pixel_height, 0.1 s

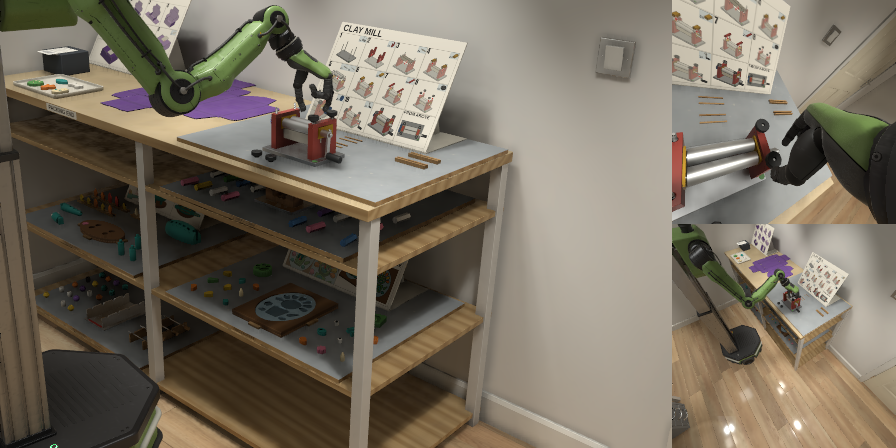R -35 497 1936, 0 100 0, 100 0 8, 23, tips 15 21 124, 15 73 126, 7 44 74, -10 40 66. Base. Camera 652, 1 38 92, 100 -3 0

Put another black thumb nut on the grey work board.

R313106154500500499500t500500500i500500500m500500500r500500500 B500500500
